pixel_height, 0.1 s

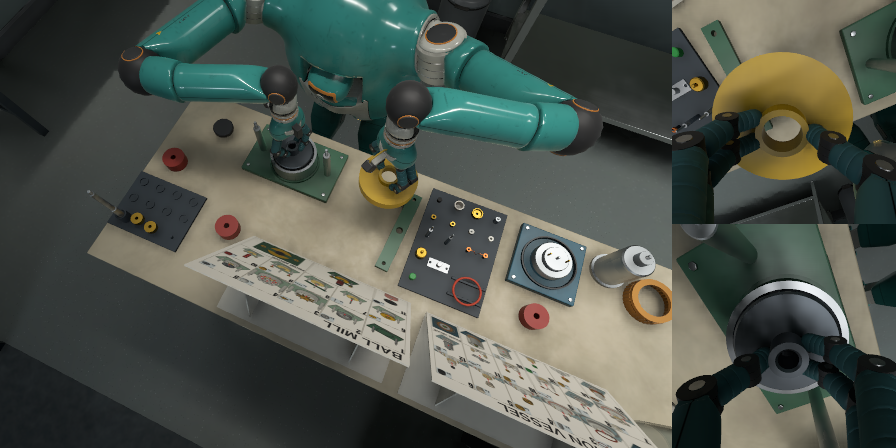R -110 833 503, -1 100 0, 71 0 70, 20, tips 0 -17 145, 12 22 147, -12 18 146. L 115 733 380, 0 100 0, -60 0 80, 36, tips 0 27 145, 12 -26 146, -12 -27 146. Base. Camera 917, 0 94 34, 100 0 0

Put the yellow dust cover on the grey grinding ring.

R291147084500500500485t500513495i500487496m500490497 L388173185500500500485t500476491i500519494m500519494 B500500500
